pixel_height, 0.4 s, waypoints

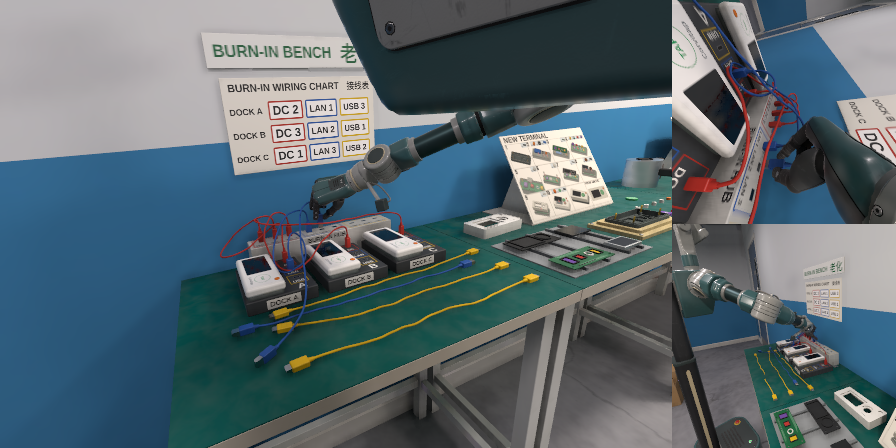R -61 233 801, -36 74 57, -92 -19 -33, 5, tips 14 30 125, 16 55 127, 6 45 64, -10 43 57, -22 42 52. Base. Camera 345, -2 31 95, 100 7 0

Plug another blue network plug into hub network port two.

R319217107503503500495t502510498i501490497m500500499r500500500l501500499 B500500500
